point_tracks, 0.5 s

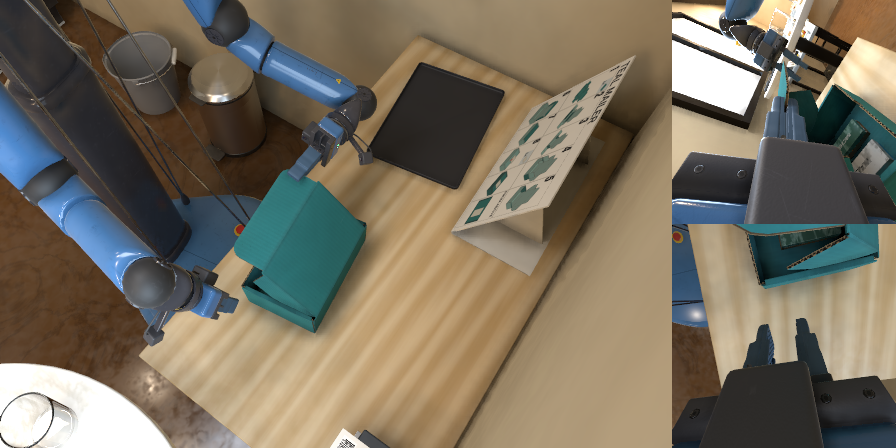R -209 144 1020, 31 25 92, 86 35 -38, 26. L -79 -98 1084, -58 72 -39, -15 37 92, 2. Base. Camera 1912, -4 -47 -88
0: (186.7, 291.5, 0.910)
1: (212.8, 295.4, 1.029)
2: (232.2, 305.4, 1.011)
10: (330.4, 133.9, 1.131)
11: (294.7, 176.1, 1.094)
12: (295.6, 171.1, 1.075)
base: (0.000, 0.000, 0.000)

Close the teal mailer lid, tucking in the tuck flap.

0: (186.9, 291.8, 0.910)
1: (213.0, 295.6, 1.029)
2: (232.4, 305.6, 1.011)
10: (328.7, 136.0, 1.140)
11: (294.2, 179.0, 1.106)
12: (293.3, 173.6, 1.088)
